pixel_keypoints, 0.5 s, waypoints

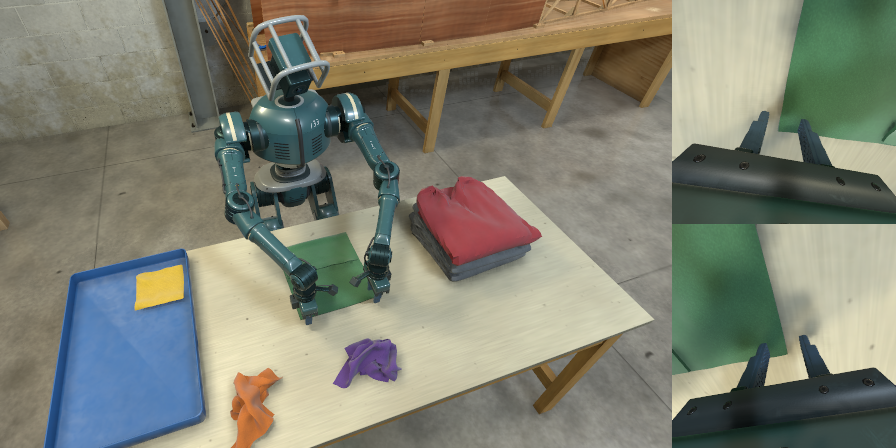R -95 289 1295, -3 67 74, 32 71 -63, 42. L 126 232 1356, -2 67 74, -32 -71 63, 42. Base. Camera 1938, 0 -71 -70

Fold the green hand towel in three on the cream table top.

R468606505467623505472648505 L541574504533594504540616504 B500500500
